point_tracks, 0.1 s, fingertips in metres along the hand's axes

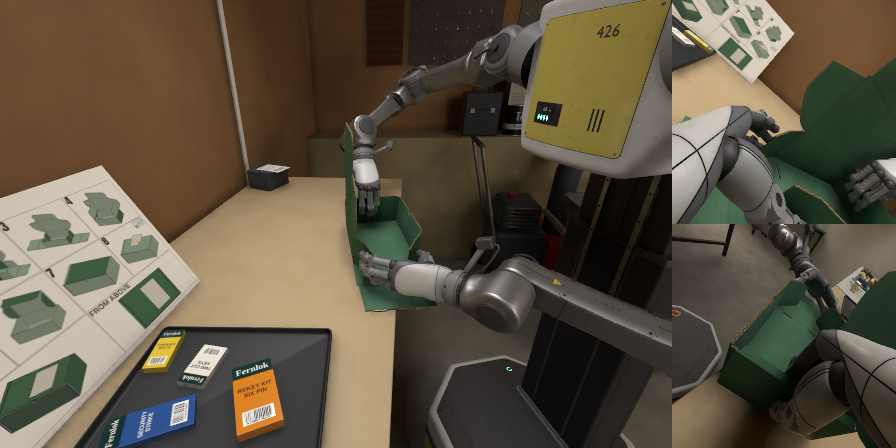R 102 -38 937, 5 88 47, 4 46 -88, 3, tips 17 38 133, 22 57 134, 7 58 134, -11 58 130. L 131 65 695, -10 -26 96, 99 -9 8, 104, tips 10 1 134, 25 -127 126, 7 -122 130, -12 -117 130. Camera 1263, -4 -90 -43
0: (370.6, 170.2, 0.882)
1: (369.8, 208.3, 0.948)
2: (370.9, 211.7, 0.927)
3 thumb: (0.017, 0.038, 0.133)
4 index: (0.022, 0.057, 0.134)
5 middle: (0.007, 0.058, 0.134)
6 ring: (-0.011, 0.058, 0.130)
10: (415.3, 276.5, 0.579)
11: (424.1, 250.4, 0.700)
12: (367.8, 255.9, 0.690)
13 thumb: (0.010, 0.001, 0.134)
14 index: (0.025, -0.127, 0.126)
15 middle: (0.007, -0.122, 0.130)
16 ring: (-0.012, -0.117, 0.130)

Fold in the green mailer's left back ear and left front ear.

0: (370.8, 173.6, 0.887)
1: (370.3, 211.4, 0.951)
2: (371.2, 214.4, 0.934)
3 thumb: (0.021, 0.073, 0.116)
4 index: (0.021, 0.037, 0.125)
5 middle: (0.006, 0.049, 0.130)
6 ring: (-0.011, 0.056, 0.129)
10: (415.0, 275.6, 0.581)
11: (423.9, 249.7, 0.702)
12: (367.7, 255.2, 0.692)
13 thumb: (0.010, 0.004, 0.134)
14 index: (0.025, -0.127, 0.125)
16 ring: (-0.011, -0.115, 0.130)
